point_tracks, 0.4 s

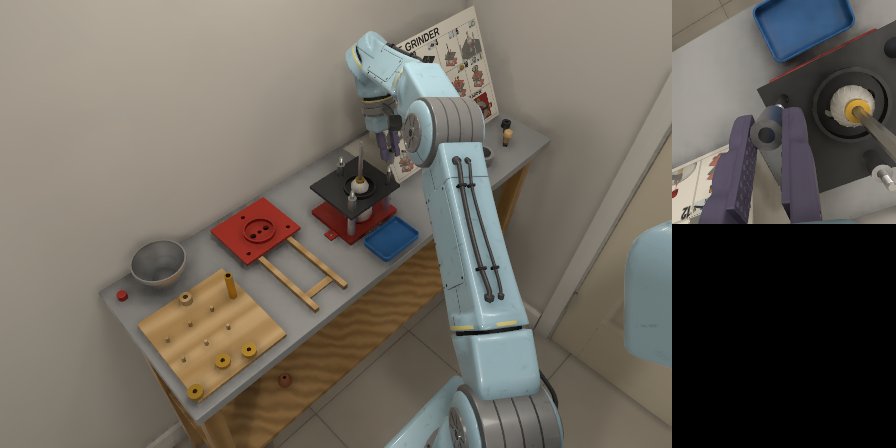R 106 -147 1108, 20 89 42, -88 35 -32, 16. Base. Camera 1705, 0 -67 -74
0: (376.3, 95.4, 1.058)
1: (393.1, 149.7, 1.114)
2: (378.2, 155.0, 1.102)
base: (0.000, 0.000, 0.000)

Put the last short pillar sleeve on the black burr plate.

0: (376.0, 99.3, 1.064)
1: (389.4, 154.2, 1.118)
2: (381.3, 157.1, 1.112)
